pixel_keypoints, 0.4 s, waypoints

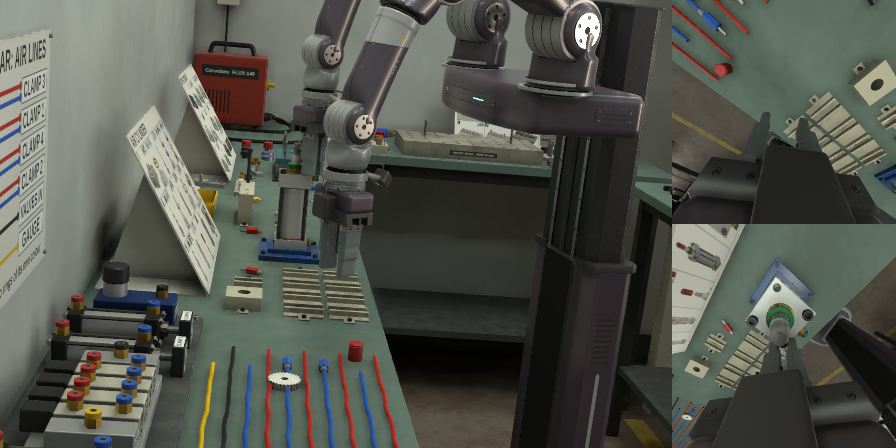R -46 -107 2044, -9 97 23, 61 -13 78, 12. L 2 63 1652, -9 97 23, -57 -24 78, 39. Base. Camera 543, 9 -97 -22

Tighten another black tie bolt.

R477325498467415504477417492 L507447500 B500499500
